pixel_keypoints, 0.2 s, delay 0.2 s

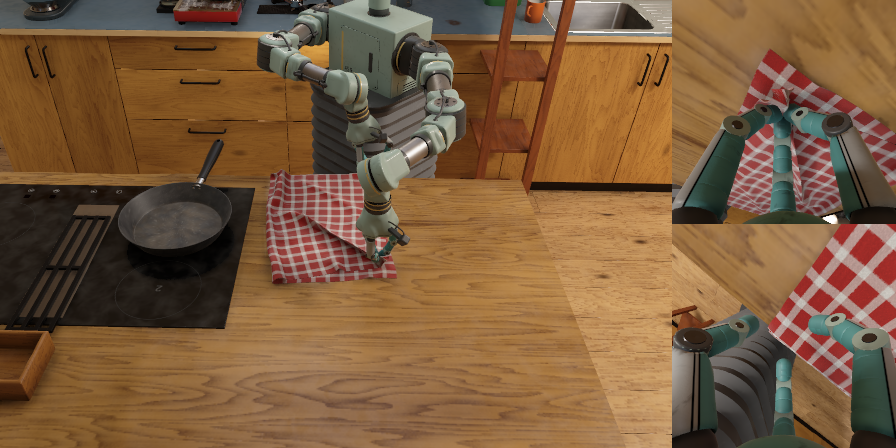R 101 -171 1699, 27 74 62, -96 27 9, 55, tips 0 -36 147, 31 18 147, -31 18 147. L 96 72 1427, 4 74 68, -40 63 -66, 0, tips 0 8 147, 5 -6 148, -4 -5 147. Camera 980, 1 -79 -62

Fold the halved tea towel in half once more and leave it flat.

R525354500549401500521413500t500500500i500500500m500500500 L540487500534558488545529512t500467475i462524458m539525457
